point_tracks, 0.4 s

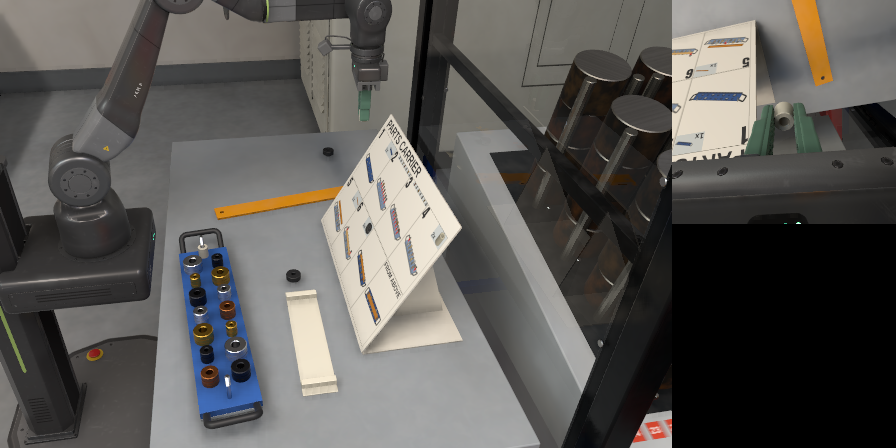R 61 -244 1330, -2 81 58, -9 -58 81, 18. Base. Camera 824, 2 -82 -58
0: (365.4, 58.0, 1.260)
1: (363.9, 115.1, 1.314)
2: (361.7, 107.5, 1.345)
base: (0.000, 0.000, 0.000)

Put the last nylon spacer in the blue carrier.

0: (348.0, 75.2, 1.180)
1: (345.6, 133.3, 1.241)
2: (346.2, 128.8, 1.258)
